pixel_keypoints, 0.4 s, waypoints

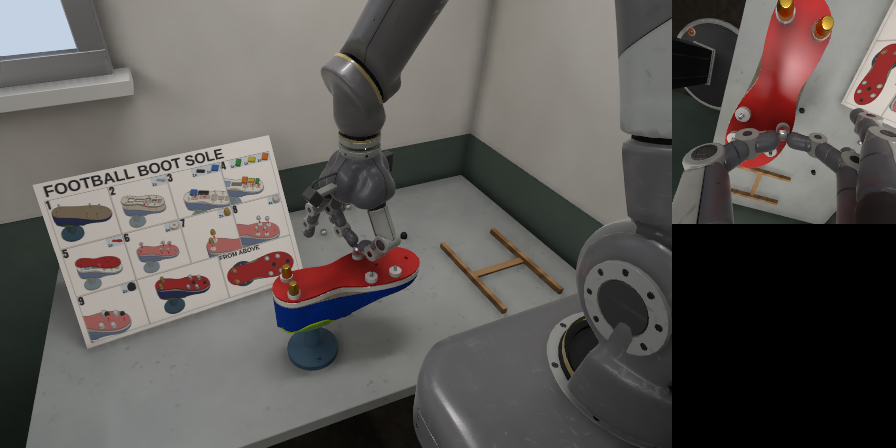R 36 37 750, 2 81 59, -64 -44 62, 8, tips 0 -18 158, 30 95 176, 0 13 161, -30 95 176. Base. Camera 656, -2 -81 -59

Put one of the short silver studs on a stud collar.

R522439501529542495512523507t500492500i500508497m500510500r500507497 B500500500
